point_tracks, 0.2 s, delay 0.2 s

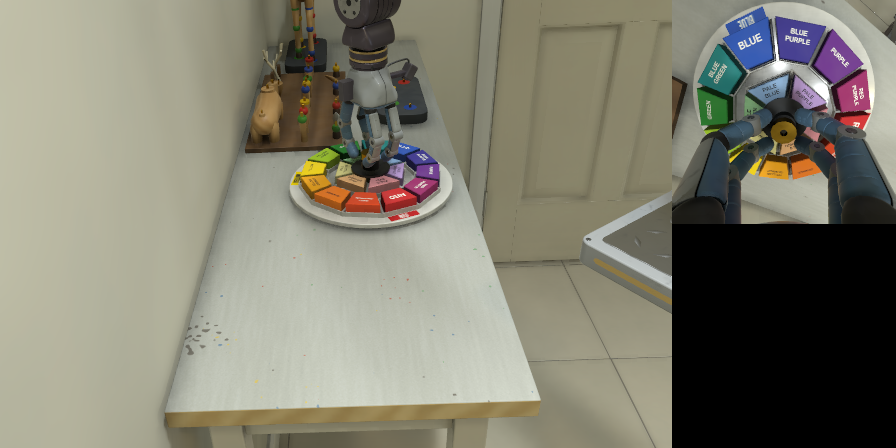R 57 -121 1086, 4 84 54, 54 43 -72, 24, tips 19 -20 147, 18 20 146, -18 20 147, -18 -20 146. Base. Camera 550, -5 -84 -54
0: (367.8, 81.9, 1.022)
1: (361.4, 146.0, 1.102)
2: (376.6, 155.3, 1.070)
3: (0.019, -0.020, 0.147)
4: (0.018, 0.020, 0.146)
5: (-0.018, 0.020, 0.147)
6: (-0.018, -0.020, 0.146)
base: (0.000, 0.000, 0.000)

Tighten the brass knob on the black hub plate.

0: (367.2, 82.0, 1.022)
1: (362.3, 145.7, 1.103)
2: (374.7, 155.8, 1.069)
3: (0.018, -0.020, 0.147)
4: (0.018, 0.021, 0.146)
6: (-0.018, -0.020, 0.147)
